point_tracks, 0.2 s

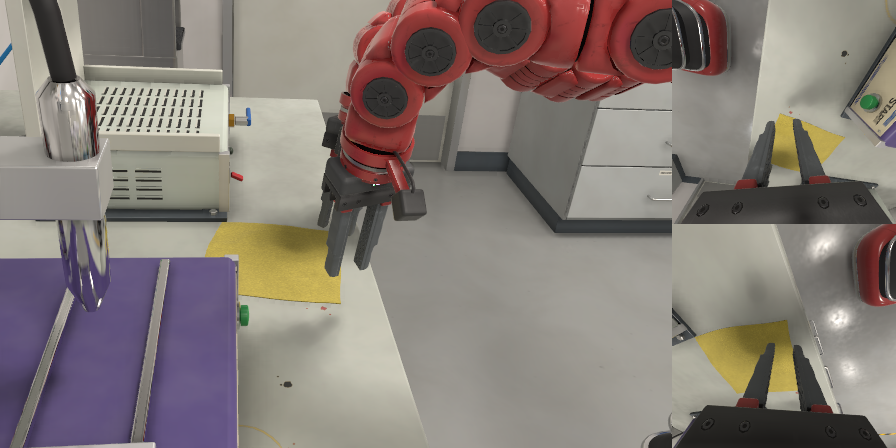R 1 -3 916, -23 92 31, 92 31 -23, 26. L 13 41 750, -16 73 66, -89 18 -42, 26. Camera 483, 8 -87 -49
0: (357.2, 135.9, 0.879)
1: (320.5, 215.7, 0.921)
2: (351.8, 226.1, 0.911)
10: (367.4, 175.8, 0.670)
11: (328.5, 264.1, 0.740)
12: (364.7, 255.7, 0.759)

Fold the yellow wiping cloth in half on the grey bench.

0: (350.4, 134.6, 0.887)
1: (320.8, 216.6, 0.929)
2: (353.7, 222.3, 0.927)
10: (354.0, 193.9, 0.716)
11: (317.7, 269.4, 0.793)
12: (354.7, 266.9, 0.805)
